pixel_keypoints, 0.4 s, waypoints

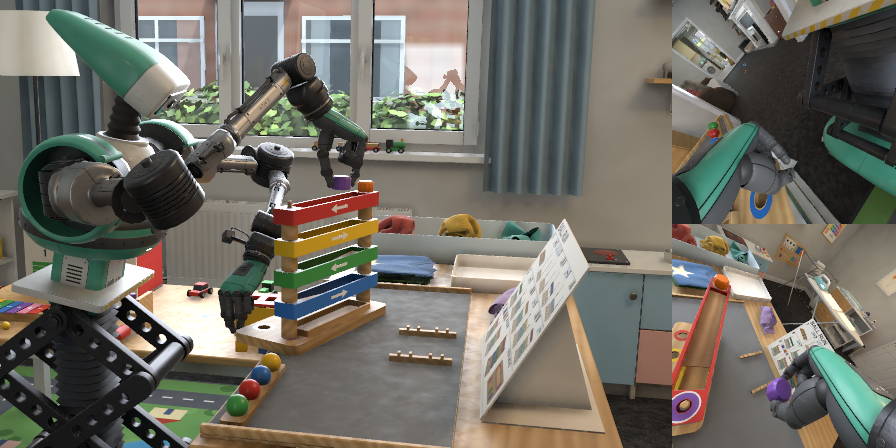R 11 -82 1472, -1 98 18, 90 -7 44, 15, tips 15 25 124, 16 67 126, 7 45 63, -10 43 56, -22 42 51. L -207 212 1668, 3 99 16, 54 -15 82, 0, tips 15 -36 125, 16 -57 125, 6 -44 75, -10 -41 66, -22 -40 60. Base. Camera 549, 1 -98 -19

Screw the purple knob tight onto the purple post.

R506335500500433502510432498t502509498i500491498m500500500r500500500l500500500 L398569501404651500397655500i500500500m500501500r500500500l500500500 B500500500
